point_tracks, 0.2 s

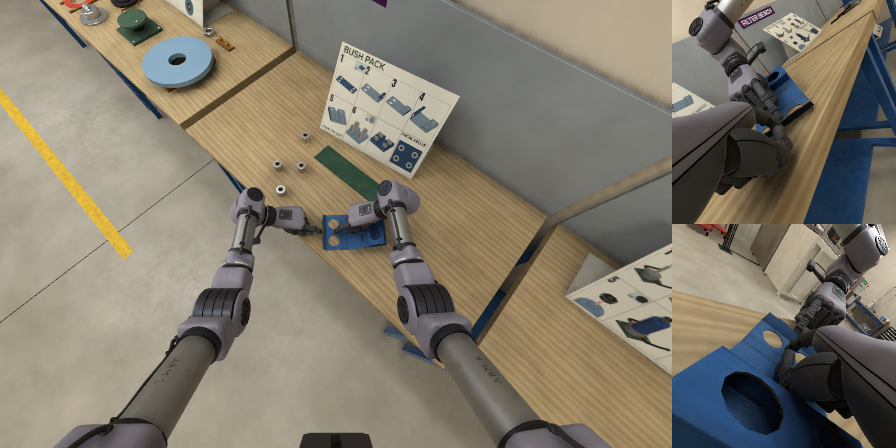R 63 18 888, -14 37 92, -99 -1 -15, 0, tips 33 78 94, 27 114 119, 5 40 64, -11 37 58, -27 36 54. L -107 26 892, 32 33 89, -95 15 29, 0, tips 32 -78 95, 26 -106 122, 5 -40 64, -11 -37 58, -27 -36 54. Base. Head 0 69. Camera 831, 0 -36 -93
0: (361.4, 214.3, 0.778)
1: (356.0, 228.2, 0.889)
2: (350.3, 228.2, 0.886)
3: (0.033, 0.078, 0.094)
4: (0.027, 0.114, 0.119)
5: (0.005, 0.040, 0.064)
6: (-0.011, 0.037, 0.058)
7: (-0.027, 0.036, 0.054)
10: (287.6, 218.5, 0.785)
11: (301.7, 231.0, 0.895)
12: (306.9, 230.2, 0.889)
13: (0.032, -0.078, 0.095)
14: (0.026, -0.106, 0.122)
15: (0.005, -0.040, 0.064)
16: (-0.011, -0.037, 0.058)
17: (-0.027, -0.036, 0.054)
base: (0.000, 0.000, 0.000)
head: (-0.001, 1.200)

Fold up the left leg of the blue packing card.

0: (360.5, 215.7, 0.782)
1: (356.0, 229.3, 0.894)
2: (350.3, 229.3, 0.892)
4: (0.027, 0.110, 0.121)
10: (291.0, 217.6, 0.776)
11: (302.8, 230.5, 0.886)
12: (308.2, 229.8, 0.882)
13: (0.032, -0.078, 0.094)
14: (0.026, -0.111, 0.121)
16: (-0.011, -0.037, 0.059)
17: (-0.026, -0.036, 0.054)
head: (-0.003, 1.200)
